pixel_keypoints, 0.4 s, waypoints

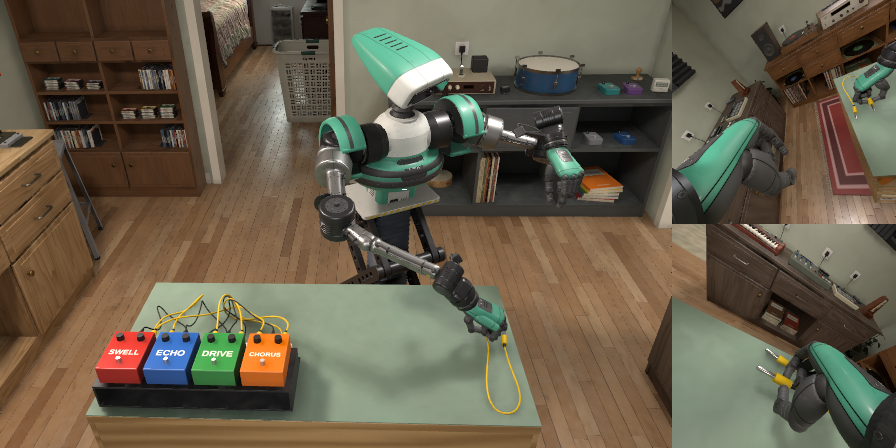R 371 277 1369, 4 79 62, 98 7 -16, 1, tips 17 34 106, 18 58 107, 6 44 68, -10 40 60, -21 40 54. L 579 -61 1450, -3 90 43, -31 -42 85, 12, tips 15 -28 124, 15 -66 125, 7 -43 74, -10 -40 66, -21 -39 59. Base. Camera 992, -3 -85 -53

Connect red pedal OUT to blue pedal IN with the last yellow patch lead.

R653579442648617461654618460t501506497i501493497m500500496r500501497l500501497 L726400500711460503721469498t500501500i500500500m500500499r500500500l500500499 B500500500
